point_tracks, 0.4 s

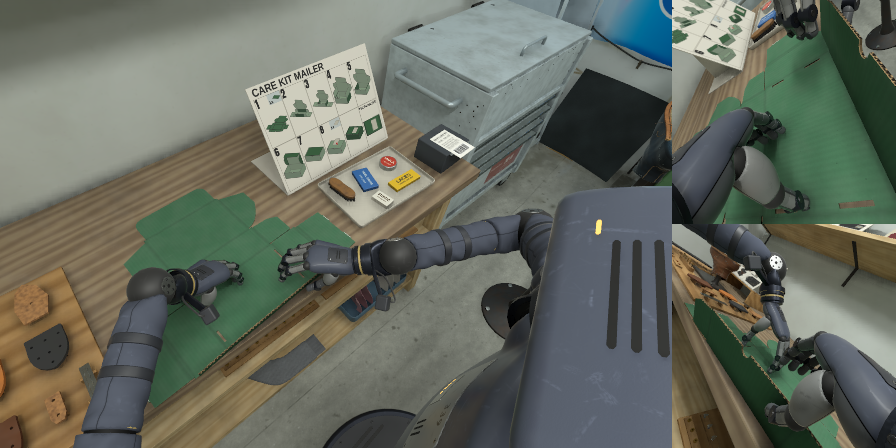R -81 124 773, -62 49 61, -78 -44 -44, 54, tips 14 14 124, 21 83 125, 4 83 125, -12 84 122, -27 85 109. L -253 164 810, -4 62 79, -48 68 -55, 84, tips 15 3 125, 21 -96 125, 5 -97 126, -12 -96 122, -28 -97 106. Base. Camera 1578, 4 -63 -78
0: (331.4, 256.6, 0.700)
1: (311.2, 287.0, 0.790)
2: (282.8, 274.4, 0.757)
3: (0.014, 0.014, 0.124)
4: (0.021, 0.083, 0.125)
5: (0.004, 0.083, 0.125)
6: (-0.012, 0.084, 0.122)
7: (-0.027, 0.085, 0.109)
10: (210.3, 268.4, 0.715)
11: (207.1, 314.9, 0.781)
12: (237.5, 278.2, 0.839)
13: (0.015, 0.003, 0.125)
14: (0.021, -0.096, 0.125)
15: (0.005, -0.097, 0.126)
16: (-0.012, -0.096, 0.122)
17: (-0.028, -0.097, 0.106)
base: (0.000, 0.000, 0.000)

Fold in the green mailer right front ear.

0: (358.4, 230.6, 0.762)
1: (334.4, 268.6, 0.839)
2: (303.6, 250.6, 0.789)
3: (0.015, -0.001, 0.124)
4: (0.021, 0.094, 0.125)
5: (0.004, 0.095, 0.125)
6: (-0.012, 0.095, 0.122)
7: (-0.027, 0.095, 0.107)
10: (211.1, 274.5, 0.731)
11: (210.3, 316.9, 0.801)
12: (236.4, 285.9, 0.850)
13: (0.006, -0.013, 0.124)
15: (0.004, -0.092, 0.126)
17: (-0.028, -0.097, 0.107)
